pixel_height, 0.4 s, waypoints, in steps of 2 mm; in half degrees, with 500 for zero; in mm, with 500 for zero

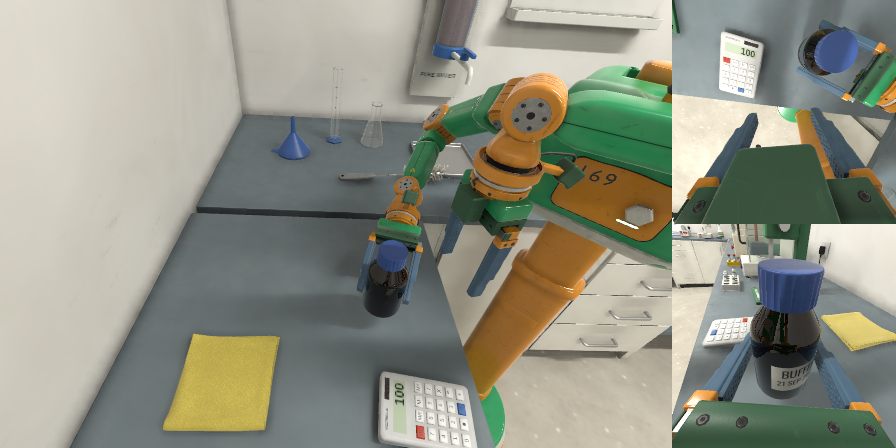R 110 456 348, -29 28 -92, -95 3 31, 70. L 197 337 305, 0 100 0, -23 1 97, 69. Camera 1416, 4 66 75, 100 -6 0

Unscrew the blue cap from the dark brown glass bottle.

R432317476500458501490 L460266539500515500496
